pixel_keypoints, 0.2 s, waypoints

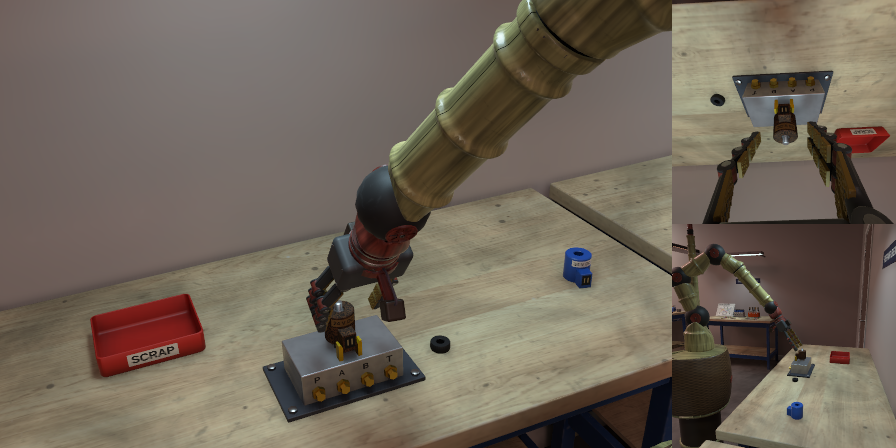R 17 115 1015, -16 50 85, -93 21 -30, 74. Camera 720, -5 -89 -46

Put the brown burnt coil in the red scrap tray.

R521584538522630528488643540
